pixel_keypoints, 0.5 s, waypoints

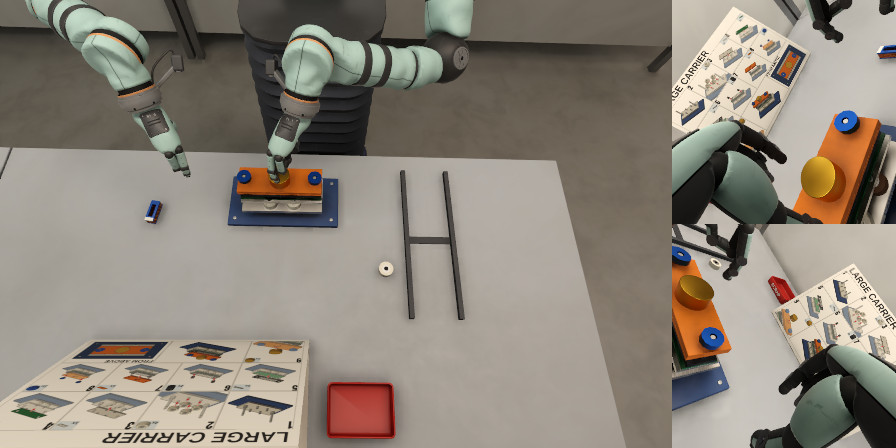R -285 -117 720, -3 39 92, 42 84 -34, 26, tips 13 13 104, 12 66 105, 5 37 62. L -95 -114 733, -1 39 92, 42 -83 36, 41, tips 13 -3 105, 13 -75 106, 5 -37 63. Base. Camera 792, 3 -39 -92

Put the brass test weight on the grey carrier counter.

R321343500343389501351421499t499500500i500500500m500500501 L430359517447400513433434516t500500500i500500500m500500500 B500500500
